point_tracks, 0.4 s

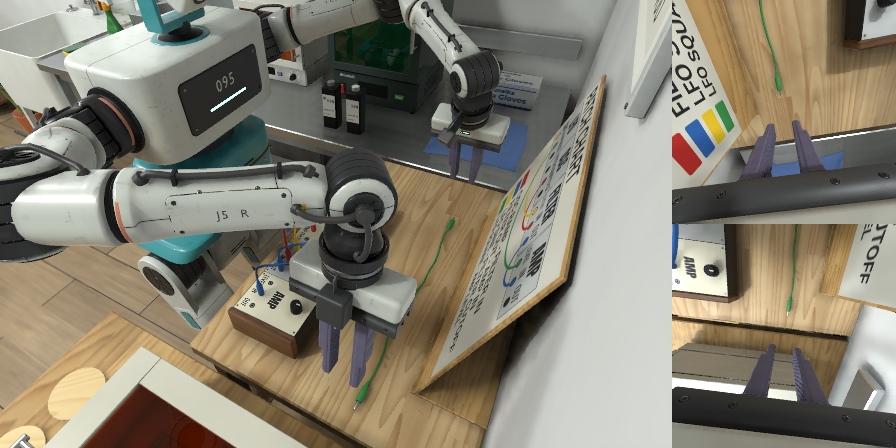R 10 181 516, -4 82 58, 86 32 -39, 28. L 272 -106 867, 19 51 84, -86 -32 39, 28. Base. Camera 657, -4 -72 -69
0: (348.4, 298.6, 0.446)
1: (326.7, 357.5, 0.525)
2: (359.7, 374.8, 0.506)
10: (467.2, 134.1, 0.767)
11: (451.8, 170.0, 0.877)
12: (473.9, 176.2, 0.858)
base: (0.000, 0.000, 0.000)

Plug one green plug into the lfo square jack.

0: (348.4, 298.8, 0.446)
1: (326.7, 357.6, 0.525)
2: (359.7, 375.0, 0.506)
10: (458.2, 160.3, 0.765)
11: (446.8, 186.7, 0.881)
12: (468.7, 193.2, 0.862)
